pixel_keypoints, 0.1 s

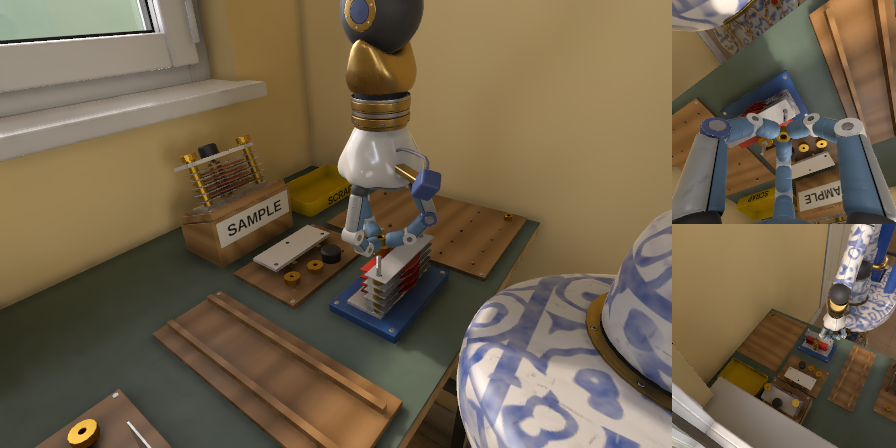R 54 26 463, 5 87 49, -99 -3 16, 10, tips 0 -14 131, 11 6 132, -11 6 132. Base. Camera 365, -5 -87 -49

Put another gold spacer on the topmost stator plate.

R543401507551541507534540504t500507496i490495493m510494493 B500500500
